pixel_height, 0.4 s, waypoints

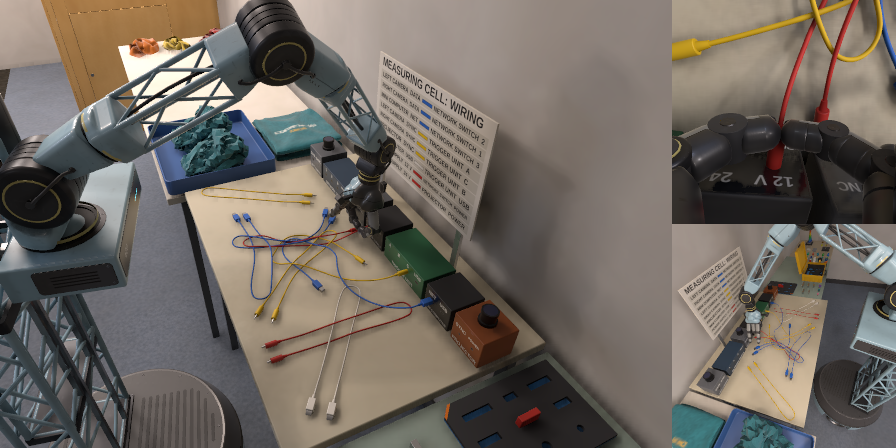R 76 868 1081, -11 99 1, -52 -7 85, 0, tips 0 -15 158, 30 102 174, 0 8 159, -30 96 176. Base. Camera 909, 1 62 79, 100 -1 0

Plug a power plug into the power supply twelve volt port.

R357228042500500500501t500499500i500501500m500501500r500501500 B500500500
